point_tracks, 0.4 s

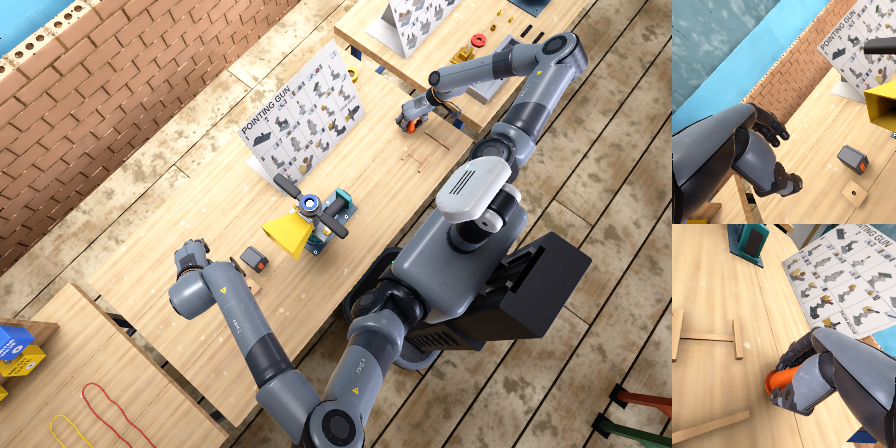R 260 -341 1440, 0 29 96, -98 17 -5, 22, tips 16 26 123, 25 65 124, 6 65 124, -13 40 59. L -304 95 984, 0 29 96, 51 82 -25, 53, tips 16 -12 124, 27 -81 125, 6 -81 125, -13 -40 66. Base. Camera 1302, 0 -29 -96
0: (416.0, 105.8, 1.326)
1: (415.5, 124.1, 1.442)
2: (403.7, 126.0, 1.439)
3: (0.016, 0.026, 0.123)
4: (0.025, 0.065, 0.124)
5: (0.006, 0.065, 0.124)
6: (-0.013, 0.040, 0.059)
10: (190.1, 251.6, 0.869)
11: (214.0, 275.8, 0.975)
12: (200.7, 249.9, 0.993)
13: (0.016, -0.012, 0.124)
14: (0.027, -0.081, 0.125)
15: (0.006, -0.081, 0.125)
16: (-0.013, -0.040, 0.066)
base: (0.000, 0.000, 0.000)

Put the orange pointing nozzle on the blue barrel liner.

0: (415.8, 100.1, 1.278)
1: (413.2, 120.0, 1.393)
2: (405.3, 121.6, 1.392)
3: (0.018, 0.042, 0.119)
4: (0.024, 0.056, 0.122)
5: (0.006, 0.059, 0.121)
6: (-0.013, 0.041, 0.057)
10: (190.5, 251.7, 0.869)
11: (214.4, 276.0, 0.975)
12: (201.0, 250.0, 0.993)
13: (0.016, -0.011, 0.124)
